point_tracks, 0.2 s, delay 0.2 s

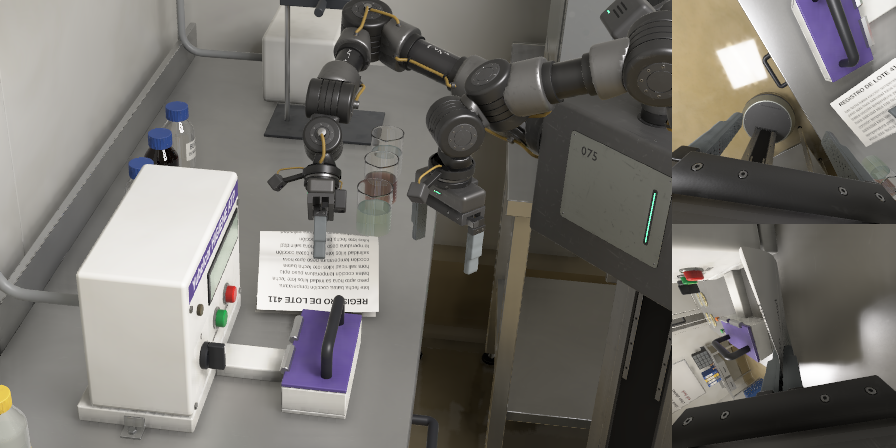R -29 50 1970, -3 97 -26, -1 26 97, 2. L 168 37 1737, -2 86 51, -60 -42 68, 110. Camera 1135, 3 -86 -51
0: (320.5, 186.3, 2.002)
1: (318.3, 250.0, 1.960)
2: (318.4, 253.0, 1.981)
10: (449.4, 178.8, 1.676)
11: (416.2, 229.0, 1.781)
12: (472.2, 265.6, 1.693)

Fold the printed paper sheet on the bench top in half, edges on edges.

0: (320.5, 198.2, 2.039)
1: (318.3, 261.2, 1.998)
2: (318.4, 263.7, 2.017)
10: (449.5, 179.0, 1.676)
11: (416.2, 229.2, 1.781)
12: (472.3, 265.7, 1.693)
